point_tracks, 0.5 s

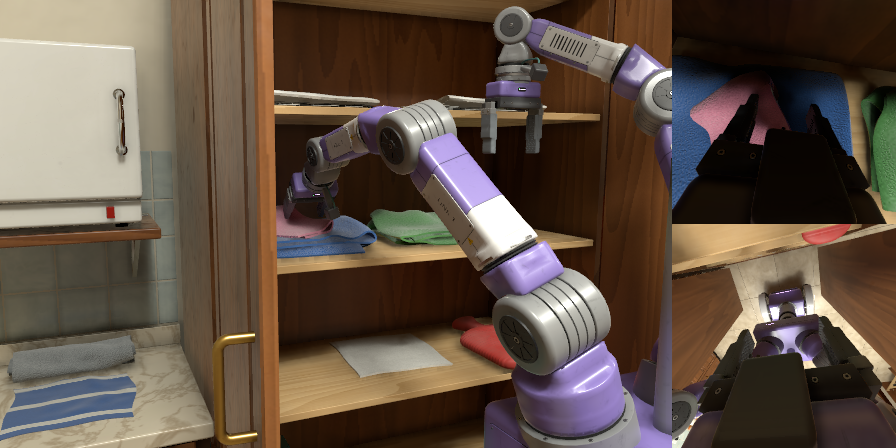R 341 -149 1106, 0 99 13, 92 -5 38, 94. L -74 -31 1314, -26 49 83, 94 -5 33, 70. Camera 1299, 0 -99 -13
0: (512.4, 83.1, 1.091)
1: (486.0, 146.3, 1.085)
2: (533.4, 146.2, 1.128)
10: (315.0, 180.5, 1.214)
11: (321.4, 208.7, 1.328)
12: (283.9, 210.2, 1.299)

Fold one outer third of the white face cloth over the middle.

0: (512.7, 83.0, 1.090)
1: (486.3, 146.2, 1.084)
2: (533.6, 146.1, 1.127)
10: (323.6, 170.4, 1.166)
11: (328.2, 195.2, 1.285)
12: (289.6, 196.4, 1.256)
